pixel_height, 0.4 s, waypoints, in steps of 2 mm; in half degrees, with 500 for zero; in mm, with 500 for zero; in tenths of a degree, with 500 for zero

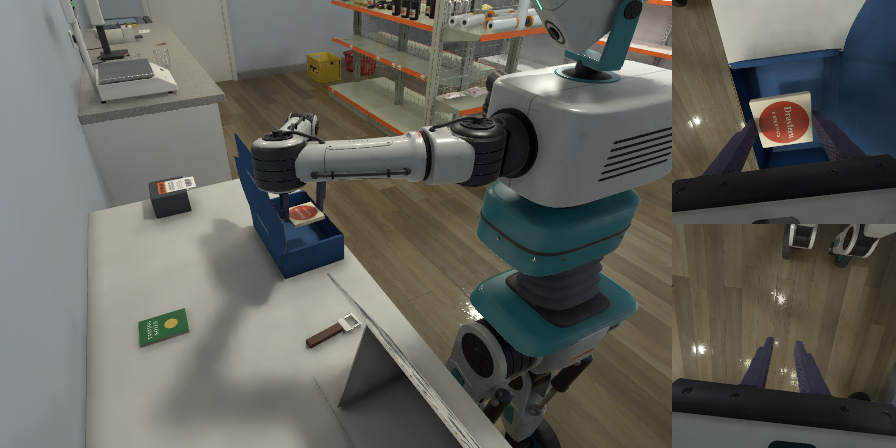R 434 594 1100, 1 100 -1, -92 1 -40, 34. L -98 613 921, -6 99 13, -88 0 -47, 88. Base. Camera 1522, -1 58 81, 100 1 0

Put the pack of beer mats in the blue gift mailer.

R482170464 L297206453503502502495 B500500500
